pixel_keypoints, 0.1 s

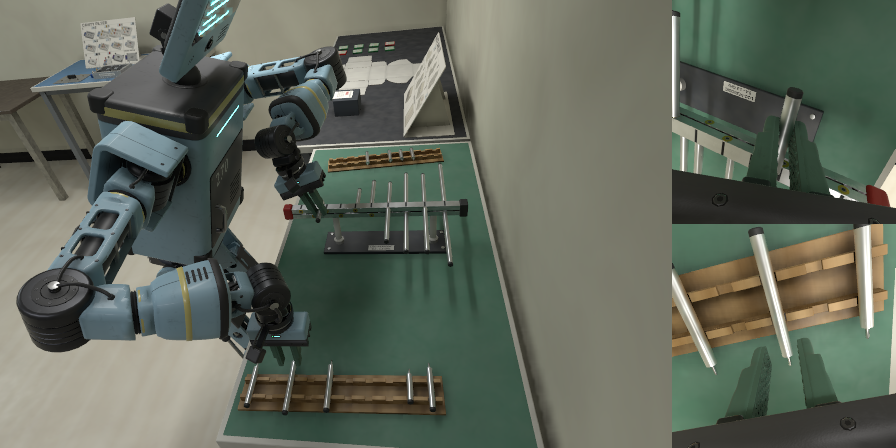R -95 275 884, 12 78 62, -99 4 15, 24. L -41 -33 1080, 46 73 51, -88 29 37, 10. Base. Camera 808, -12 -78 -61

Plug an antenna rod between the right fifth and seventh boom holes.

R443652512465707512444706511 L460433512480490510488486513
